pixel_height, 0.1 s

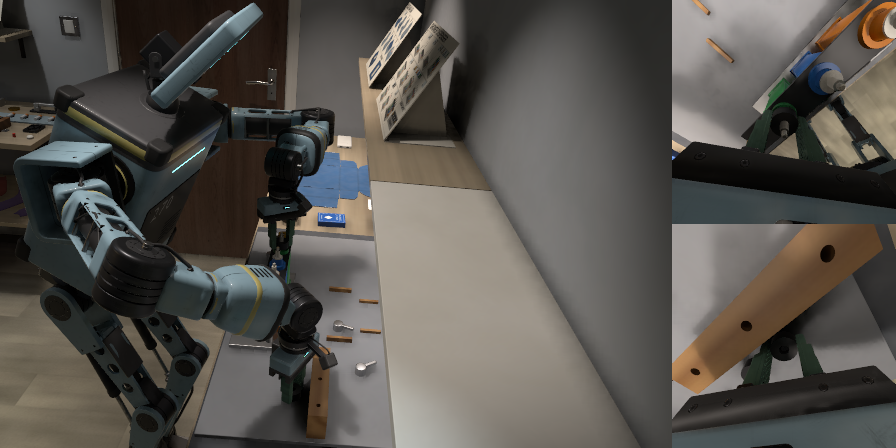R -20 805 792, 0 100 0, -47 0 -88, 33. L -81 667 1144, 1 100 0, -87 1 -49, 33. Base. Camera 831, 4 47 88, 100 -8 0

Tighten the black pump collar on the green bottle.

R292389026500500500467 L280241165500502500467 B500500500
